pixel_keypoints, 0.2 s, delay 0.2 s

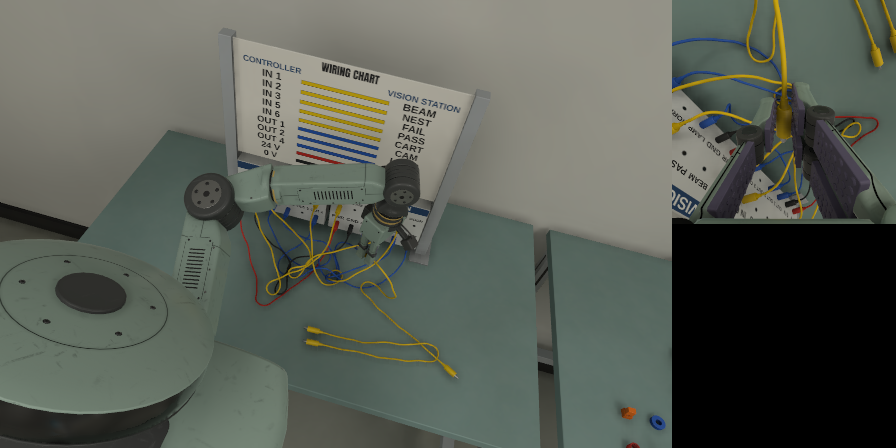R 75 65 1096, -20 58 79, -69 49 -53, 12. Base. Camera 1041, 12 -65 -75

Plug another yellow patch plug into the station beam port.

R521472560517515552509514565 B500500500
